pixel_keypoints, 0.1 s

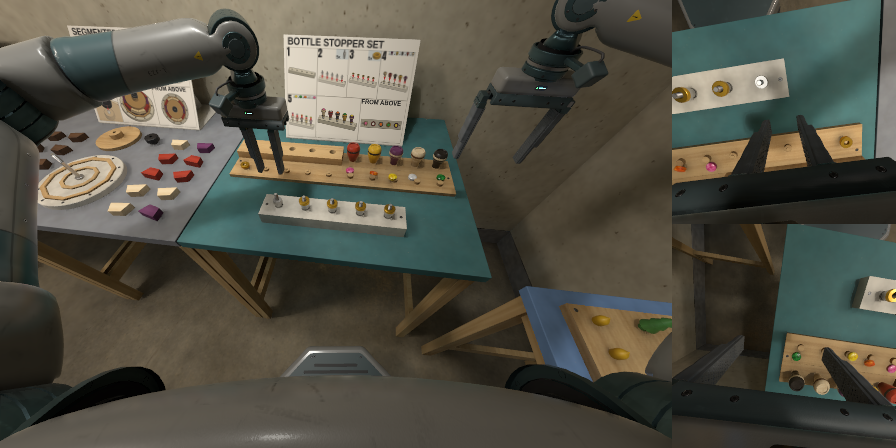R 353 -162 520, -1 59 81, -99 -10 7, 128. L -168 -146 576, 0 60 80, -99 -10 8, 42. Base. Camera 470, 0 -59 -80

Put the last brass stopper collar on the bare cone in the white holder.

R685315500 L404341584408403571430406572 B500500500
